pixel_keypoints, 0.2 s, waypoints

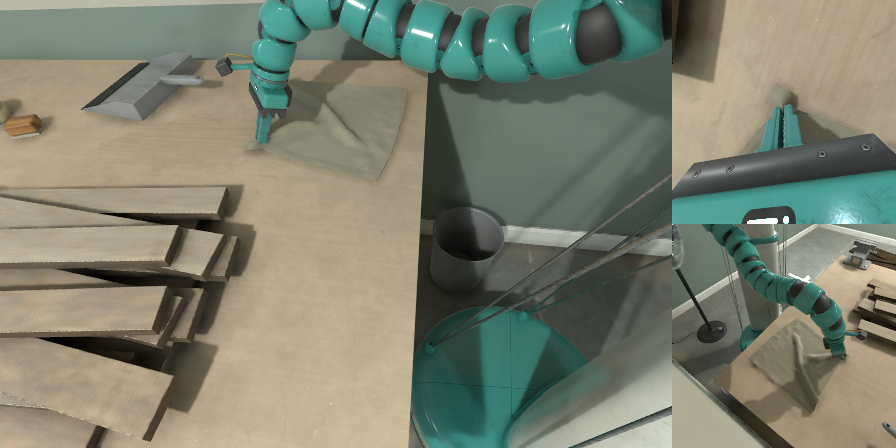R -161 -190 768, -27 70 66, -38 -71 60, 4. Camera 1318, -9 -61 -79

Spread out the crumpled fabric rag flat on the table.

R421290474418376478415370473
